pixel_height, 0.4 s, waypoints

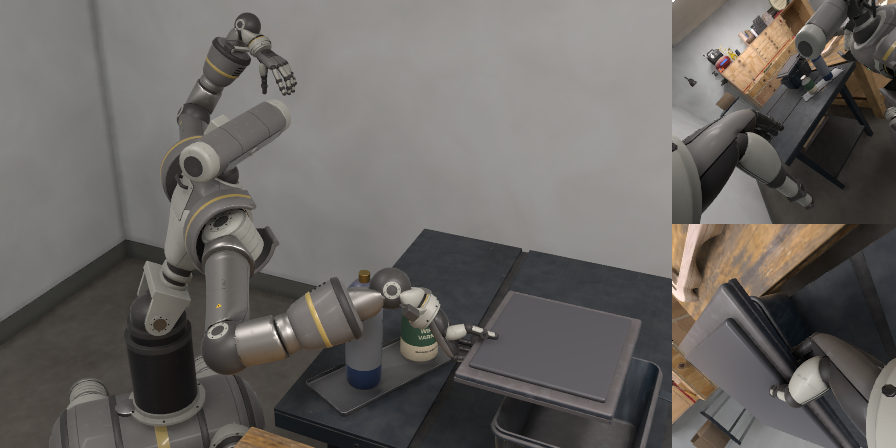R 263 824 1159, 97 -9 -21, 6 99 -11, 15, tips 12 24 104, 17 51 105, 3 51 105, -11 51 102, -23 52 91. L -173 672 2129, 13 98 -16, -64 21 74, 81, tips 13 10 103, 18 -89 104, 3 -90 105, -11 -90 102, -24 -88 86. Camera 1049, 0 45 89, 100 1 0

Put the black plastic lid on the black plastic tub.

R493349219500501499486t504543474i500474487m500488494r501494498l500500500 L273090378500500500500
